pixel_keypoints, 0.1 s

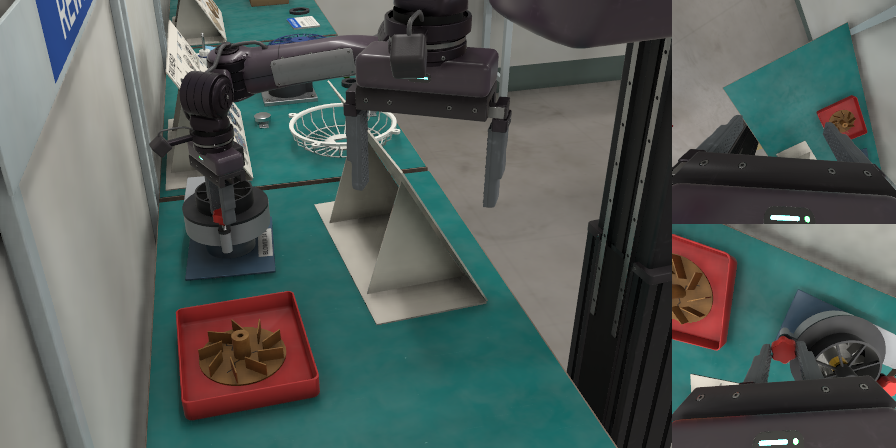R -191 -21 1246, 4 86 50, -57 -39 72, 35. L 79 -38 667, 4 86 50, -94 -14 32, 110. Base. Camera 1514, -4 -86 -50

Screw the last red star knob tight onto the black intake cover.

R379384503390484512384477493 L589243500
